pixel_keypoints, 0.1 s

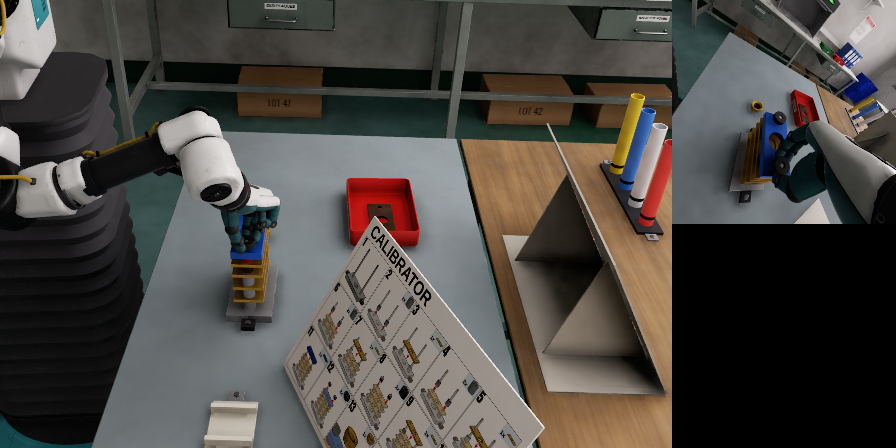R -149 27 1188, -3 81 59, 42 -53 74, 19, tips 14 30 124, 24 62 125, 6 64 125, -10 43 56, -22 42 51. Base. Camera 1683, 3 -81 -58

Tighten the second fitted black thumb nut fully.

R406431499406528504413517495t504526489i497485494m499487495r499500500l500500500 B500500500
